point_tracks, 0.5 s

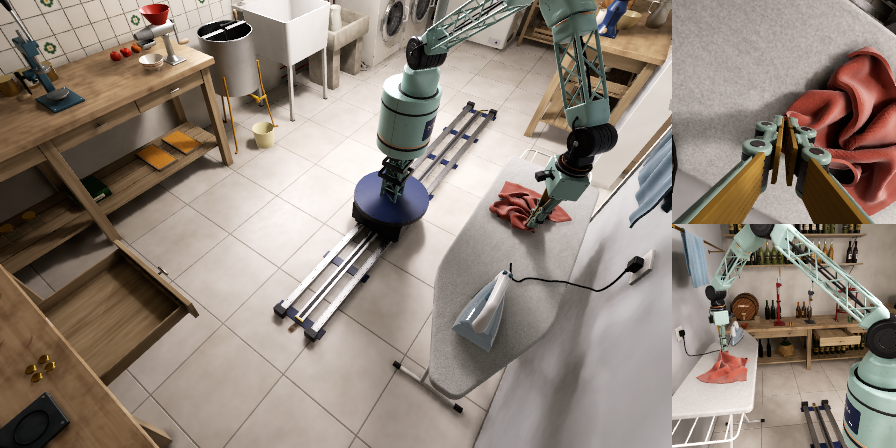R 687 -10 1200, -2 64 77, 22 -75 63, 3. Base. Camera 1864, 2 -65 -76
0: (550.7, 195.7, 1.108)
1: (534.0, 222.5, 1.193)
2: (533.1, 217.6, 1.207)
base: (0.000, 0.000, 0.000)

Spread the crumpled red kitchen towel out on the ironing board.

0: (562.2, 206.5, 1.067)
1: (545.3, 233.6, 1.151)
2: (541.7, 228.6, 1.165)
